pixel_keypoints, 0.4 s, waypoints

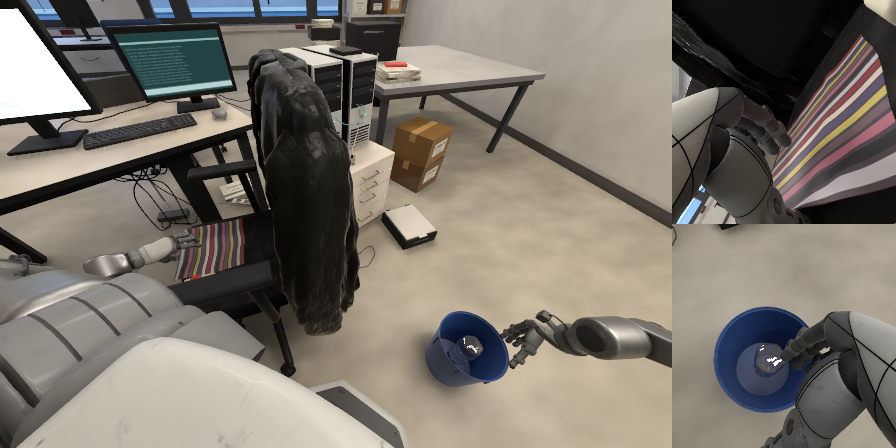R 490 351 633, -46 76 46, 53 -18 83, 91, tips 10 -3 134, 25 105 136, 7 105 136, -11 105 132. L -562 101 858, 16 11 98, -77 64 5, 70, tips 11 -3 134, 25 -89 136, 7 -89 135, -11 -90 131. Camera 1176, 0 -70 -72

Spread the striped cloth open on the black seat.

R708648500673706494669665506t500500500i500500500m500500500r500500500 L326534493348544494361526494t501481499i500508499m500505499r500506500
